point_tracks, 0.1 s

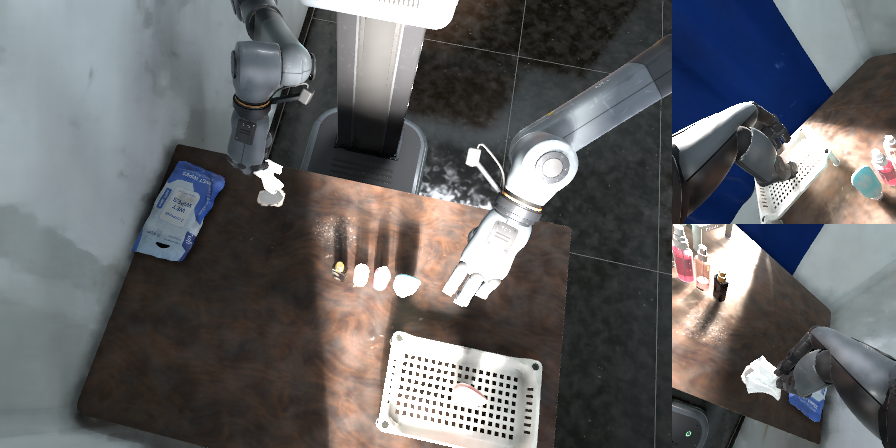R -146 -122 977, 2 17 99, -34 93 -15, 0, tips 13 40 124, 24 50 125, 6 48 125, -13 48 121. L 197 87 785, -12 54 83, 46 -71 53, 30, tips 17 -23 123, 26 -70 124, 6 -70 125, -13 -40 66. Camera 1019, 0 -34 -94
0: (249.0, 140.9, 0.859)
1: (262.5, 156.4, 0.979)
2: (258.9, 165.6, 0.976)
3: (0.013, 0.040, 0.124)
4: (0.024, 0.050, 0.125)
5: (0.006, 0.048, 0.125)
6: (-0.013, 0.048, 0.121)
10: (488.4, 238.5, 0.685)
11: (464.5, 265.8, 0.798)
12: (454.2, 290.2, 0.771)
13: (0.017, -0.023, 0.123)
14: (0.026, -0.070, 0.124)
15: (0.006, -0.070, 0.125)
16: (-0.013, -0.040, 0.066)

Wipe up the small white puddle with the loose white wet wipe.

0: (249.0, 140.9, 0.859)
1: (262.5, 156.4, 0.978)
2: (258.8, 165.6, 0.975)
3: (0.018, 0.054, 0.119)
4: (0.023, 0.042, 0.121)
5: (0.006, 0.044, 0.123)
10: (490.9, 239.7, 0.683)
11: (467.4, 266.8, 0.796)
12: (457.2, 291.7, 0.769)
13: (0.016, -0.024, 0.123)
15: (0.006, -0.070, 0.124)
